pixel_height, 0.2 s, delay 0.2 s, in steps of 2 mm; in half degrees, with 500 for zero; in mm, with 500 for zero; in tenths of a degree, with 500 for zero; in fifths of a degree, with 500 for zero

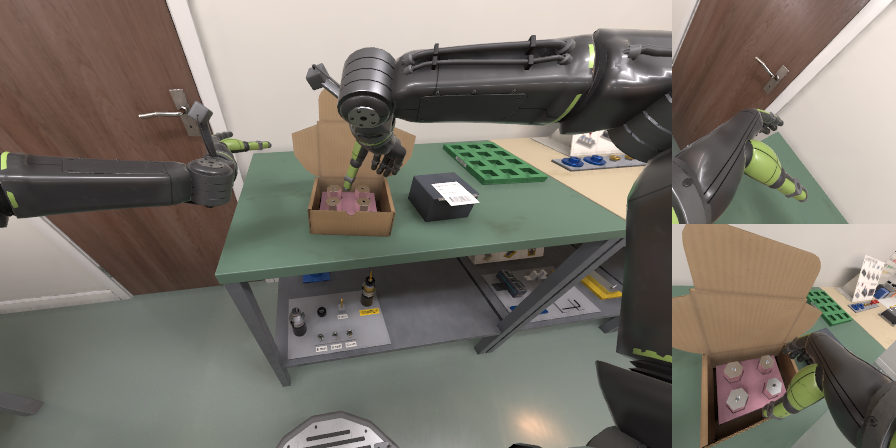R 59 239 430, -19 96 20, 67 -2 74, 86, tips 15 -4 124, 21 97 126, 4 96 125, -13 97 121, -28 98 106. L -219 211 547, 43 15 89, 90 0 -44, 96, tips 15 12 123, 21 -106 124, 4 -107 125, -13 -107 122, -28 -104 102. Base. Head -8 41. Camera 1232, 0 66 75, 100 0 0

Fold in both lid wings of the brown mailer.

R387171499523503523488t500506500i500493500m500495500r500495500l501495502 L246140511500500500500t500500500m500500500r500500500l500500500
